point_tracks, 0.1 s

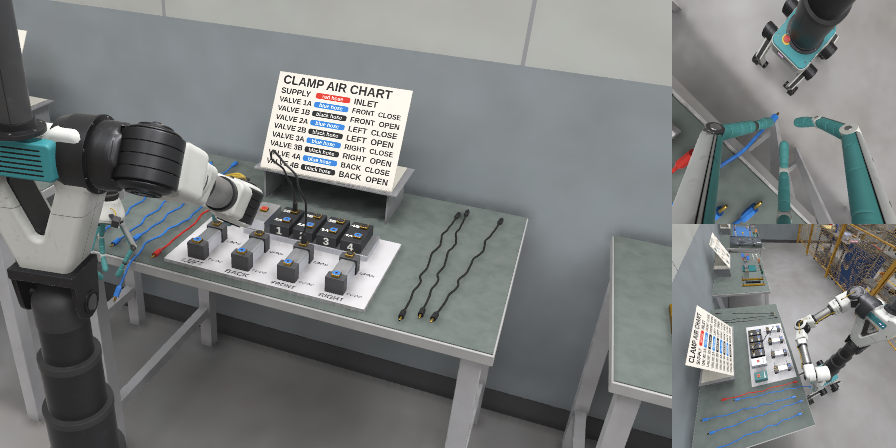R -582 123 1696, -11 93 36, -99 -8 -7, 37, tips 0 -25 200, 21 12 199, -22 13 200. Base. Camera 1803, 5 -87 -48
0: (106.3, 227.8, 1.652)
1: (118.5, 272.0, 1.698)
2: (95.9, 270.3, 1.694)
3: (0.000, -0.025, 0.200)
4: (0.021, 0.012, 0.199)
5: (-0.022, 0.013, 0.200)
base: (0.000, 0.000, 0.000)

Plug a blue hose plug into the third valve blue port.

0: (109.7, 226.5, 1.667)
1: (120.3, 271.2, 1.708)
2: (97.3, 270.4, 1.696)
5: (-0.021, 0.013, 0.200)
